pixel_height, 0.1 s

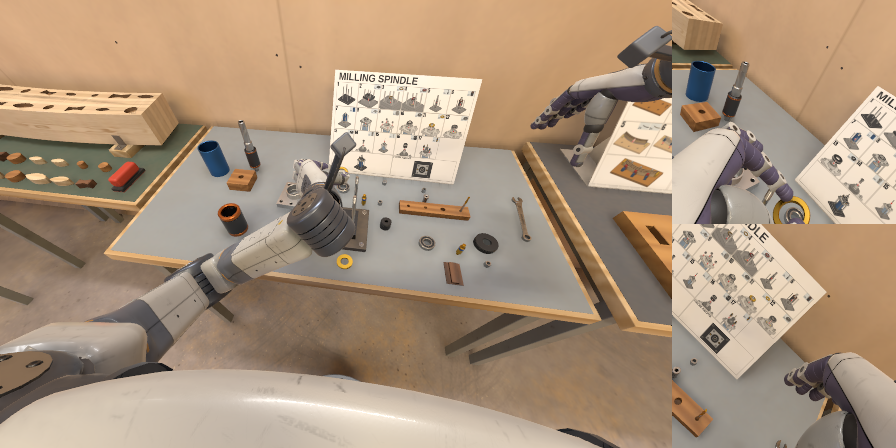R 411 256 395, 0 100 0, -4 0 100, 96, tips 15 -12 123, 21 106 124, 4 106 125, -13 107 122, -28 104 102. L 5 340 403, 53 50 69, 79 0 -61, 47, tips 15 -32 125, 16 -63 126, 4 -125 115, -15 -116 109, -31 -97 98. Camera 549, 0 79 61, 100 0 0

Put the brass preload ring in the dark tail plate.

R556139293t500500500i500500500m500500500r500500500l500500500 L337178190500500500485t501494499i501505499m500500500r500500500l500500500
